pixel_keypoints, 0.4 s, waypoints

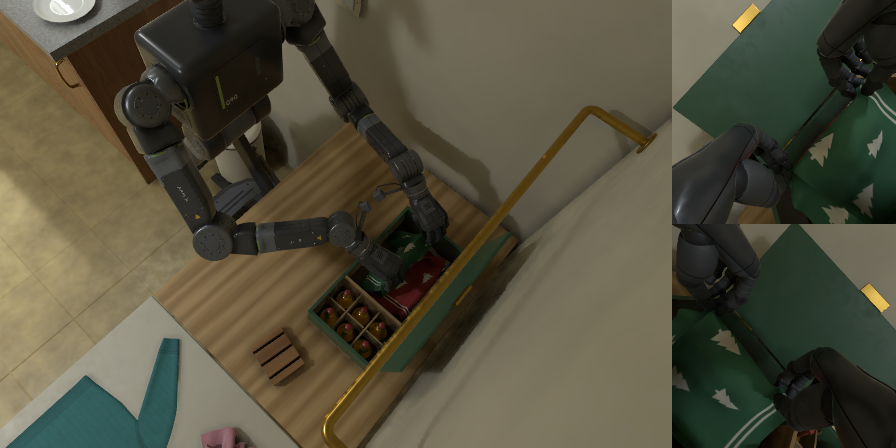R 144 141 1216, 16 59 79, 89 26 -37, 0, tips 18 47 121, 24 60 125, 4 58 125, -13 54 122, -27 56 110. L 254 37 1268, 16 59 79, -51 -64 58, 0, tips 13 -48 120, 20 -58 124, 4 -58 124, -13 -55 122, -28 -57 109. Base. Camera 2052, 7 -41 -91

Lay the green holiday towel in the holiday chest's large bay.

R551546502550579502557582502t501523487i496481492m501492496r500500500l500500500 L590484503588519503593526502t505479488i500516493m501506497r500499500l500500500
